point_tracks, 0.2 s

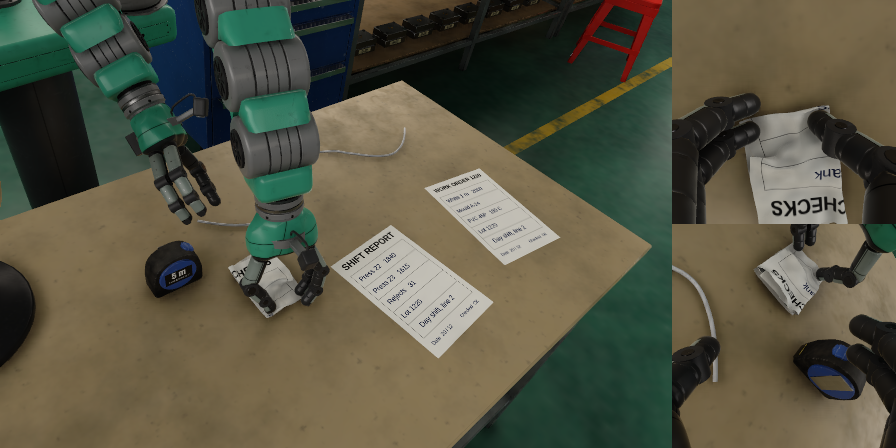R -194 -31 744, 48 86 16, -3 20 -98, 93, tips 0 -56 146, 12 54 146, -12 54 146. L -69 102 718, 0 82 57, -88 27 -39, 34, tips 0 26 146, 12 -25 147, -12 -25 147. Camera 602, 14 -70 -70
0: (157.1, 127.9, 0.724)
1: (211.7, 195.9, 0.799)
2: (189.3, 208.4, 0.689)
3: (0.000, -0.056, 0.146)
4: (0.012, 0.054, 0.146)
5: (-0.012, 0.054, 0.146)
10: (280.4, 226.1, 0.649)
11: (268.0, 302.3, 0.707)
12: (303.1, 289.8, 0.728)
13: (0.000, 0.026, 0.146)
14: (0.012, -0.025, 0.147)
15: (-0.012, -0.025, 0.147)

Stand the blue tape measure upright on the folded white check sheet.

0: (151.0, 127.2, 0.722)
1: (208.7, 194.9, 0.794)
2: (177.6, 210.2, 0.686)
3: (0.000, -0.055, 0.145)
10: (280.0, 229.8, 0.654)
11: (266.5, 305.6, 0.712)
12: (303.5, 292.4, 0.734)
13: (0.000, 0.028, 0.146)
15: (-0.012, -0.026, 0.148)
